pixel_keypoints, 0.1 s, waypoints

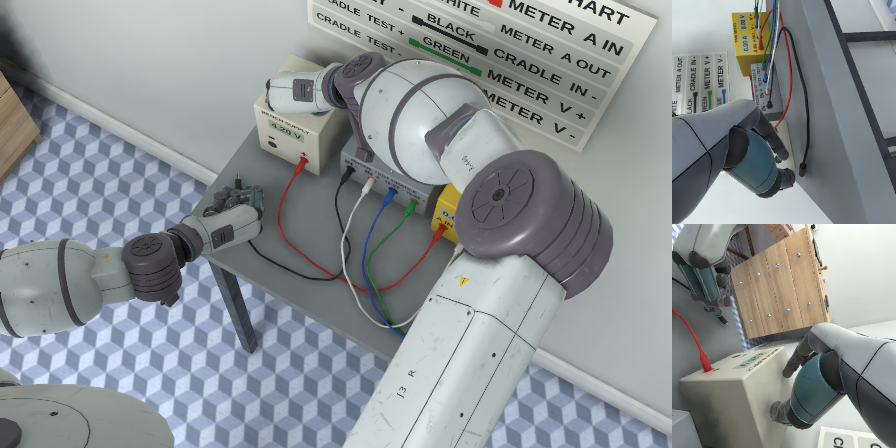R -58 -222 1334, 4 -19 98, -100 -7 3, 25, tips 21 27 153, 22 90 155, 9 54 93. L -178 -55 1398, -4 -58 81, -100 10 2, 6, tips 21 -39 153, 24 -76 155, 9 -54 93. Base. Camera 1290, 0 -42 -91

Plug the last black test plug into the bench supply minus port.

R459314509481313508450309508t504494501i500508501m500500500 L398506508393450507410447507t500499500i500500500m500499499 B500500500
